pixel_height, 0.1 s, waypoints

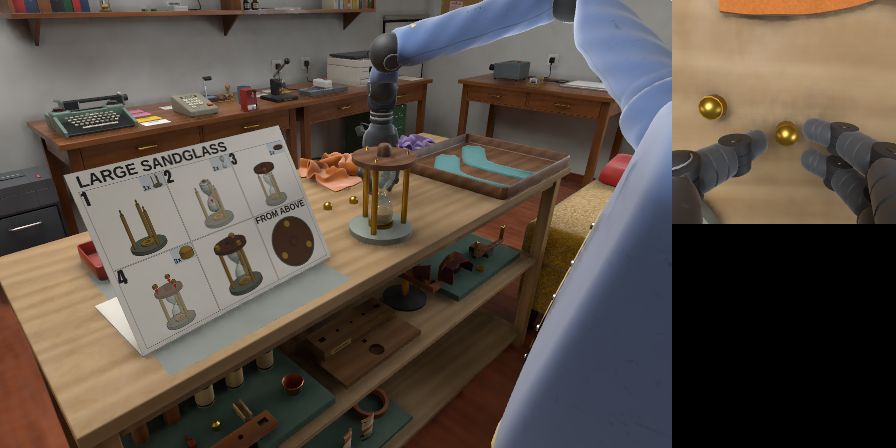R 117 453 1177, 0 100 0, 75 0 66, 30, tips 0 -26 176, 15 26 177, -15 27 177. Base. Camera 493, 0 44 90, 100 1 0

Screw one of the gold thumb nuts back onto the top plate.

R378187032500501500487t500505498i500496499m500496499 B500500500
